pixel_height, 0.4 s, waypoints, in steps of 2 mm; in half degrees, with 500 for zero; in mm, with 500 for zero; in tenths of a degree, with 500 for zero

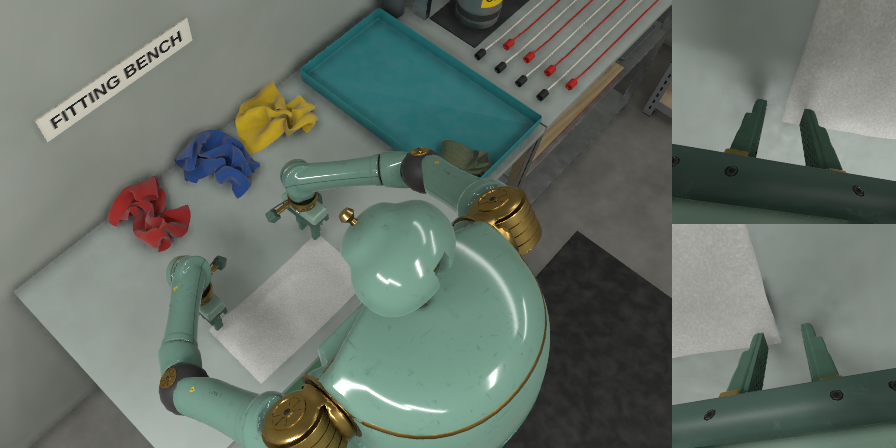R -57 1542 859, 9 99 -8, -72 12 68, 35. L -280 1543 620, 9 99 -8, 72 -12 -68, 35. Base. Camera 2330, 1 87 49, 100 -1 0

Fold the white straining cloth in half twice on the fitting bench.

R308217425509500510505 L206308424509499511503 B500500500
